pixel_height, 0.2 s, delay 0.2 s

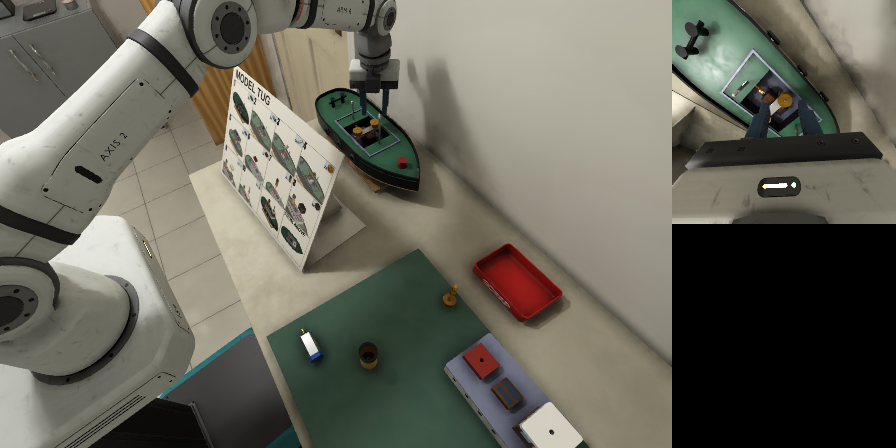R 43 538 717, -1 100 0, 99 1 -16, 40. Base. Camera 675, -8 82 57, 99 10 0

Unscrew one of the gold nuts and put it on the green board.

R374117113500501499500 B500500500
